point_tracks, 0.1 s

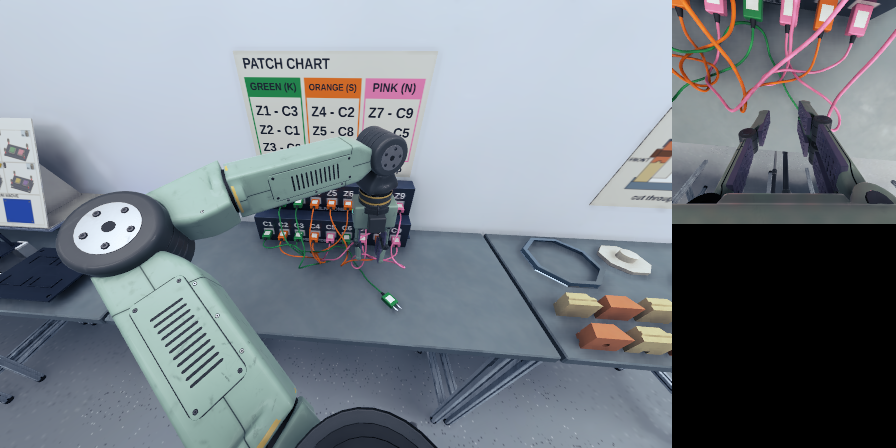R 79 67 536, 2 78 63, 100 -4 2, 36. Base. Camera 1360, 0 -78 -62
0: (372.4, 210.0, 0.460)
1: (356.4, 251.3, 0.535)
2: (379.6, 250.4, 0.536)
base: (0.000, 0.000, 0.000)

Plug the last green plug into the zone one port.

0: (385.1, 221.1, 0.452)
1: (368.1, 265.0, 0.518)
2: (388.2, 257.4, 0.536)
